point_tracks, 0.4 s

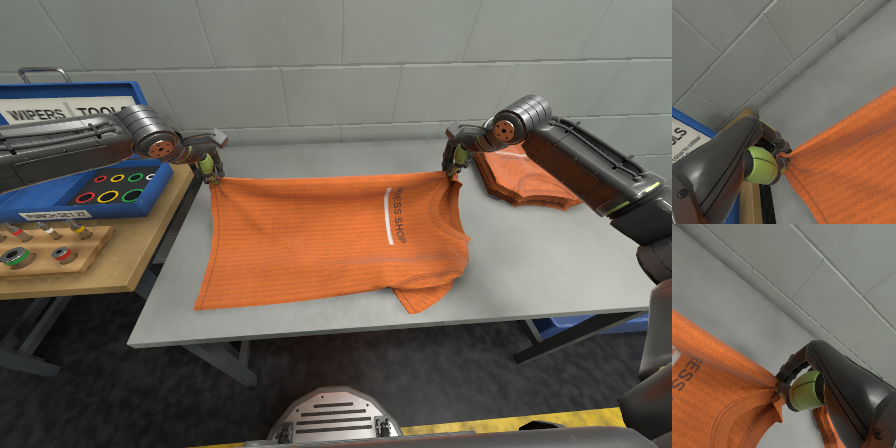R 299 -141 641, -1 62 78, -7 -78 62, 0, tips 16 42 122, 20 58 126, 5 55 125, -13 49 122, -27 51 109. L -300 -109 613, 0 62 78, 7 78 -62, 0, tips 12 -47 121, 22 -55 126, 2 -56 126, -12 -49 122, -28 -51 109. Base. Head -3 48. Camera 1323, 0 -67 -74
0: (467.8, 127.6, 0.547)
1: (449.3, 172.2, 0.635)
2: (446.6, 167.4, 0.648)
3: (0.016, 0.042, 0.122)
4: (0.020, 0.058, 0.126)
5: (0.005, 0.055, 0.125)
6: (-0.013, 0.049, 0.122)
7: (-0.027, 0.051, 0.109)
10: (194.9, 136.9, 0.520)
11: (215.2, 182.4, 0.607)
12: (217.1, 177.1, 0.620)
13: (0.012, -0.047, 0.121)
14: (0.022, -0.055, 0.126)
15: (0.002, -0.056, 0.126)
16: (-0.012, -0.049, 0.122)
17: (-0.028, -0.051, 0.109)
base: (0.000, 0.000, 0.000)
head: (-0.053, 0.837)

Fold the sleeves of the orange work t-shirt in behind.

0: (454.6, 134.2, 0.603)
1: (439.8, 174.9, 0.690)
2: (437.4, 170.4, 0.702)
3: (0.020, 0.073, 0.105)
4: (0.020, 0.035, 0.115)
5: (0.005, 0.045, 0.119)
7: (-0.028, 0.052, 0.109)
10: (206.2, 142.0, 0.573)
11: (223.2, 183.5, 0.659)
12: (224.8, 178.7, 0.672)
13: (0.020, -0.076, 0.104)
14: (0.019, -0.034, 0.116)
15: (0.004, -0.044, 0.120)
16: (-0.012, -0.050, 0.122)
17: (-0.027, -0.051, 0.109)
